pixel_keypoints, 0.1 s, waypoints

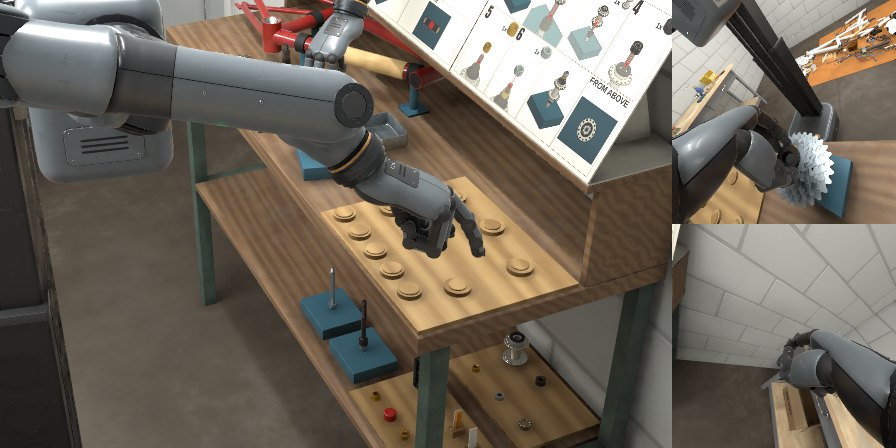R 96 35 1260, 9 83 55, 99 -1 -15, 0, tips 35 77 95, 30 110 121, 6 40 65, -13 38 60. L -21 -249 2045, 0 83 56, 51 -48 71, 33, tips 17 -21 124, 26 -70 124, 6 -70 124, -14 -42 56. Base. Camera 1094, 0 -83 -56

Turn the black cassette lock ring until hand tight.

R579408500t500500500i500499500m500500500r500500500 L488205500493289497482302503t500492499i500503500m500503499r500501501 B500500500
